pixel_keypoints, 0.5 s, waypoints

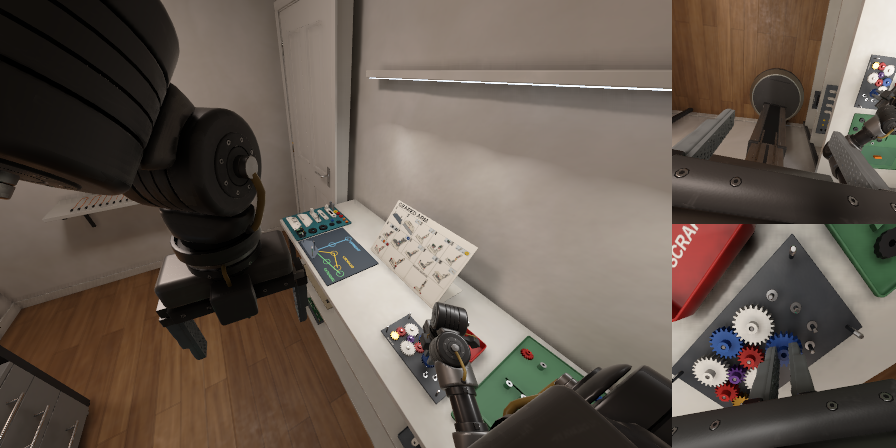R 295 420 704, 0 82 57, -1 57 -82, 13. L -102 127 278, 0 83 56, 92 -22 32, 110. Base. Head -23 34. Camera 799, 0 -82 -57

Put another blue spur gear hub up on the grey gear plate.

R601671514590696506592706521 L391544500 B500500500
